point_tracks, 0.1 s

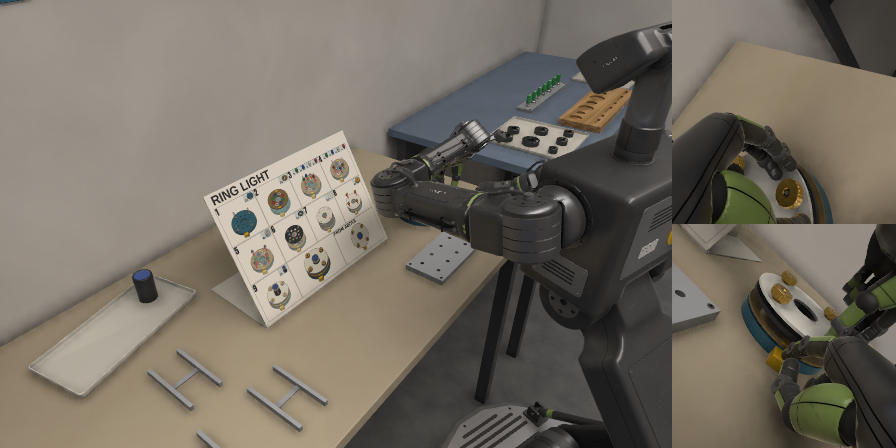R 384 -15 1403, -28 73 63, -89 -45 13, 0, tips 33 78 94, 29 110 121, 5 40 64, -10 38 59, -22 38 55. L 303 -102 1425, 2 83 55, 44 49 -76, 36, tips 15 -21 125, 24 -72 126, 6 -72 125, -10 -40 66, -21 -39 60. Base. Camera 1614, -2 -83 -55
0: (496.1, 183.4, 1.328)
1: (478.7, 219.1, 1.402)
2: (471.9, 215.8, 1.404)
3: (0.033, 0.078, 0.094)
4: (0.029, 0.110, 0.121)
5: (0.005, 0.040, 0.064)
6: (-0.010, 0.038, 0.059)
7: (-0.022, 0.038, 0.055)
10: (448.2, 146.7, 1.359)
11: (450.2, 190.6, 1.403)
12: (438.1, 181.9, 1.446)
13: (0.015, -0.021, 0.125)
14: (0.024, -0.072, 0.126)
15: (0.006, -0.072, 0.125)
16: (-0.010, -0.040, 0.066)
17: (-0.021, -0.039, 0.060)
base: (0.000, 0.000, 0.000)

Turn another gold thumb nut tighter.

0: (495.0, 185.5, 1.332)
1: (479.0, 221.4, 1.405)
2: (472.2, 218.3, 1.408)
3: (0.033, 0.078, 0.095)
4: (0.028, 0.098, 0.125)
10: (447.9, 146.7, 1.358)
11: (450.2, 190.6, 1.403)
12: (437.6, 182.0, 1.445)
16: (-0.010, -0.041, 0.065)
17: (-0.021, -0.040, 0.059)
